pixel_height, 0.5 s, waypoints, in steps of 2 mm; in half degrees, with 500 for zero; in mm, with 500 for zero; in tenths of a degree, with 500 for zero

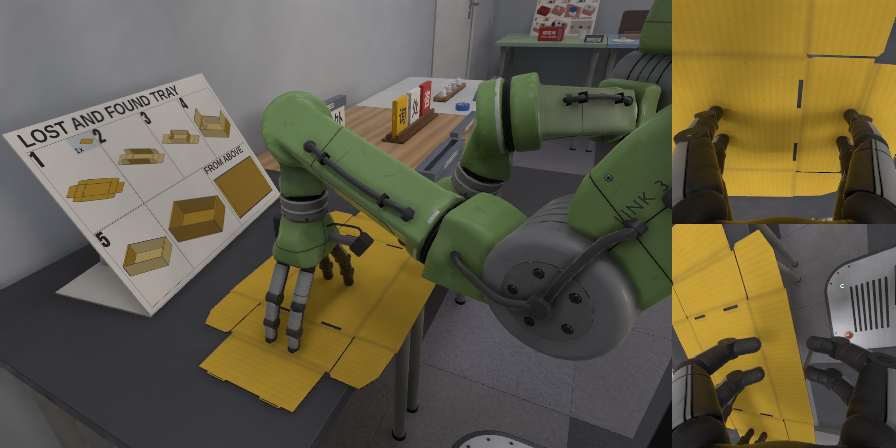R 131 366 525, -20 94 28, 70 34 -63, 44, tips 18 -30 131, 18 30 131, -18 30 131, -18 -30 131. L -52 395 470, -1 100 0, -49 0 -87, 126, tips 18 75 146, 18 -76 146, -18 -75 146, -18 74 147. Base. Camera 1169, -2 49 87, 100 5 0

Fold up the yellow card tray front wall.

R434263401500499500499t500500500i500500500m500500500r500500500 L314313384500498499493t501497501i500506503m500505502r500500500 B500500500
